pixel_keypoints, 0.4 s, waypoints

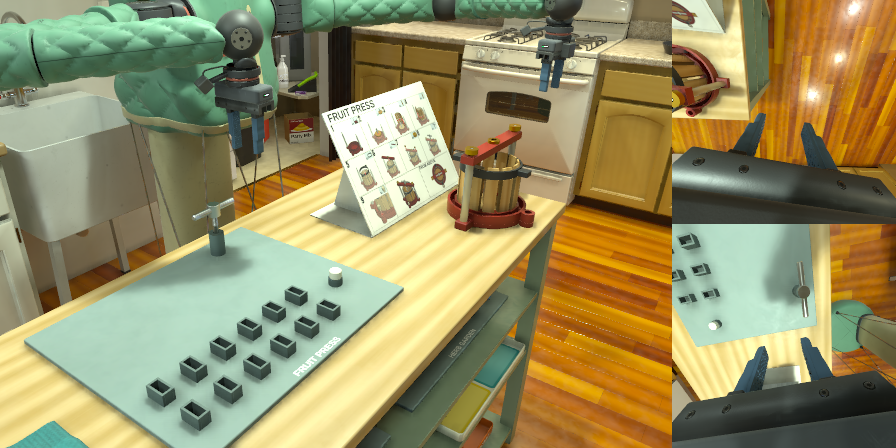R -176 -158 1126, 0 89 45, -83 -25 50, 46. L 571 -371 1516, 0 89 45, 73 -31 60, 50. Base. Camera 615, 0 -89 -45

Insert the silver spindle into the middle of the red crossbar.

R369348515386440513363429514 L719221500 B500500500
